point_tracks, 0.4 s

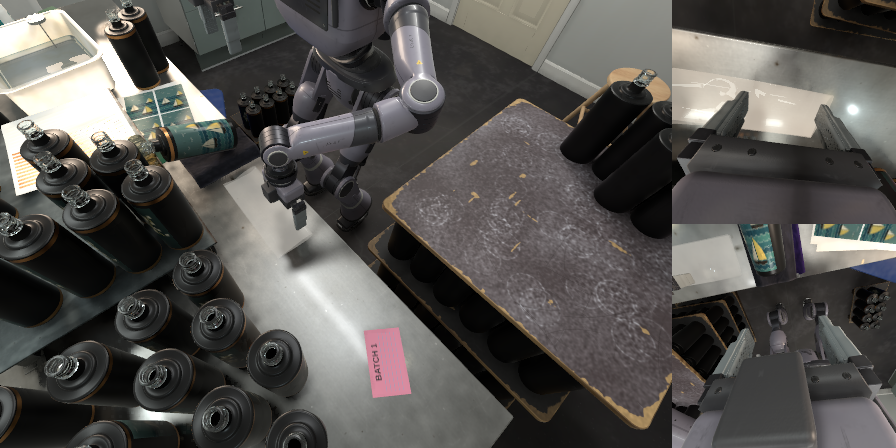R -257 -425 730, -2 52 85, -64 -66 39, 94. L -117 -35 790, -2 54 84, 62 66 -42, 94. Camera 705, 2 -52 -85
0: (204.6, -27.2, 0.628)
1: (234.7, 46.8, 0.708)
2: (209.2, 24.9, 0.752)
10: (281.2, 176.4, 0.689)
11: (300.6, 224.3, 0.766)
12: (274.7, 194.3, 0.814)

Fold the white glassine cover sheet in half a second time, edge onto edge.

0: (204.5, -27.1, 0.628)
1: (234.7, 46.9, 0.708)
2: (209.1, 25.0, 0.752)
10: (259.4, 165.2, 0.696)
11: (280.6, 213.3, 0.775)
12: (255.9, 183.6, 0.821)
